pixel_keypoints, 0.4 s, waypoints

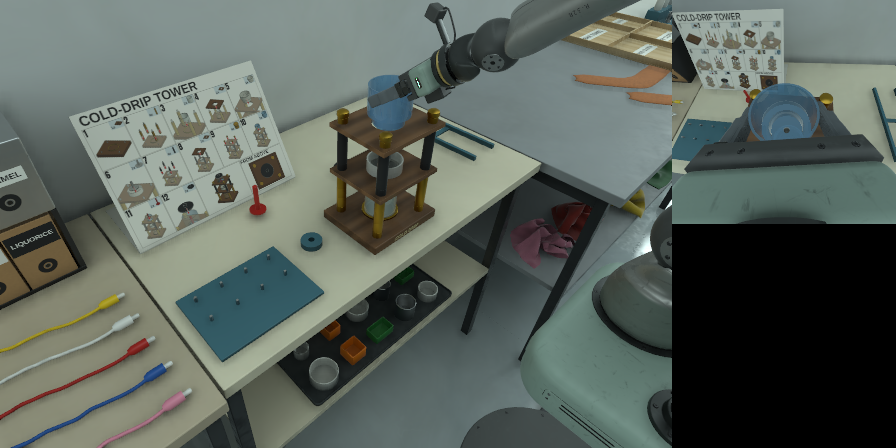R 102 -251 856, -64 9 76, 62 -52 59, 86. Base. Camera 690, 1 -75 -66

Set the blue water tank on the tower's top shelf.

R604269503538316506566290499
